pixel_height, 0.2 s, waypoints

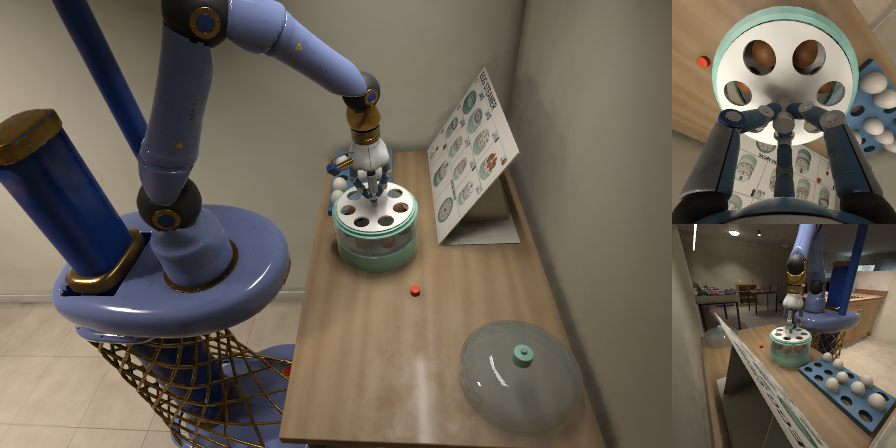R 2 614 766, 1 100 -1, -6 1 100, 8, tips 0 -12 146, 10 6 145, -11 7 146. Base. Camera 780, -9 67 74, 99 13 0

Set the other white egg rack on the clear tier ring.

R372194164500500500492t500515491i483490489m518488488 B500500500
